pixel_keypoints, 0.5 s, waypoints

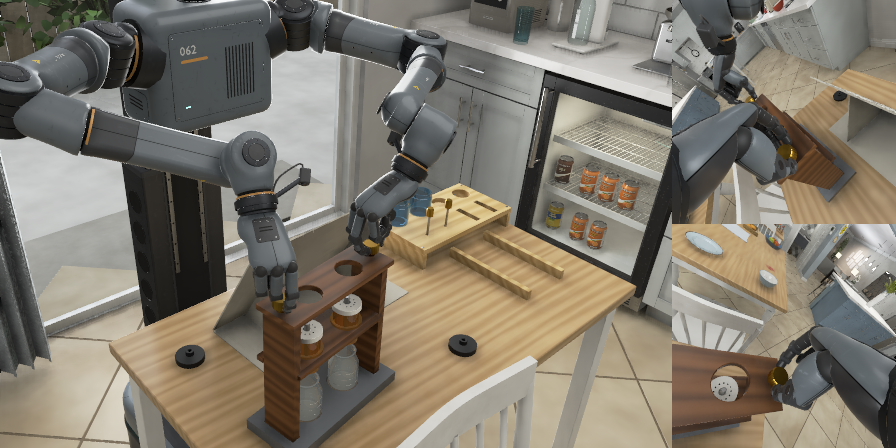R -88 115 1036, -3 86 51, 33 49 -81, 13, tips 16 25 123, 25 65 125, 6 45 64, -14 43 56. L 61 33 1193, -3 86 51, 81 -27 52, 21, tips 17 -27 123, 25 -64 125, 6 -64 124, -14 -43 56. Base. Camera 937, 3 -86 -51

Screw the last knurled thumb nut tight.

R442513501443605496442617506t504515497i499486495m500500501r500500500 L537436500539523497527529503t496475491i499514496m500512495r500500500
